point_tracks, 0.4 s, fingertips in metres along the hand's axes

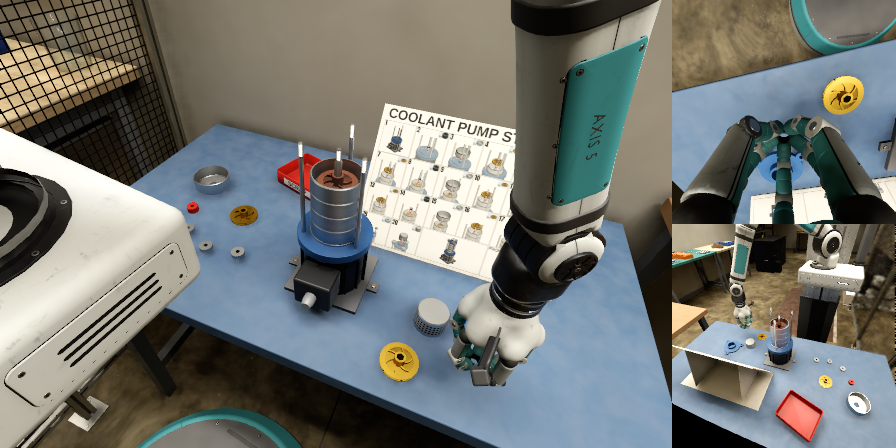R 208 200 536, -4 73 68, -3 -68 73, 13, tips 0 -14 146, 14 -5 146, 8 12 146, -9 12 146, -14 -5 146. Base. Camera 584, 3 -73 -68
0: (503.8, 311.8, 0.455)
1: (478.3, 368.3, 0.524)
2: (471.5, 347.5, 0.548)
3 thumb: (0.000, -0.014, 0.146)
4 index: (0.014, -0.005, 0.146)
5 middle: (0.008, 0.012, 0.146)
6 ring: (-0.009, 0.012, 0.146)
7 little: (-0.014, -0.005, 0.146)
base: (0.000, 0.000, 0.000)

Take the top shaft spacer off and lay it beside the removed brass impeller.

0: (488.4, 335.3, 0.494)
1: (466.0, 381.1, 0.567)
2: (462.3, 368.5, 0.582)
3 thumb: (0.000, -0.003, 0.140)
4 index: (-0.001, -0.002, 0.137)
5 middle: (-0.001, 0.000, 0.137)
6 ring: (0.001, 0.001, 0.138)
7 little: (0.001, -0.001, 0.137)
